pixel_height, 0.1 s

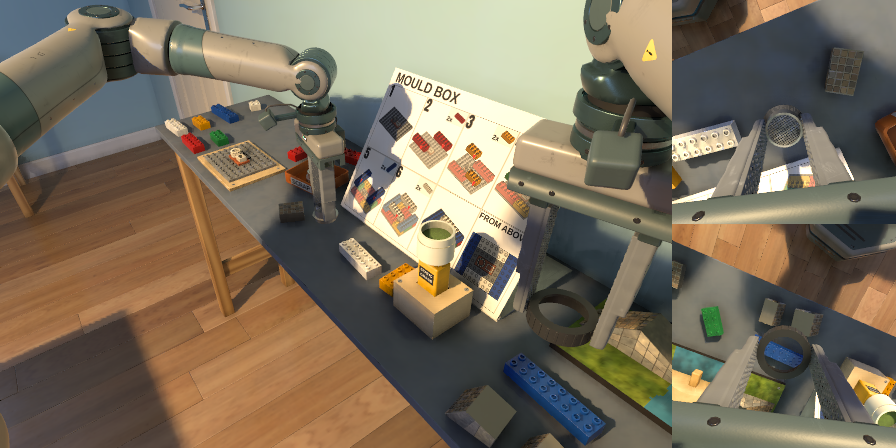R 187 327 301, -2 100 -1, -75 -1 66, 58. L -53 501 757, 0 100 0, -38 0 93, 39. Camera 559, -4 58 81, 100 6 0

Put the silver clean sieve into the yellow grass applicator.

R561311232500500500490 L325197084500500500497
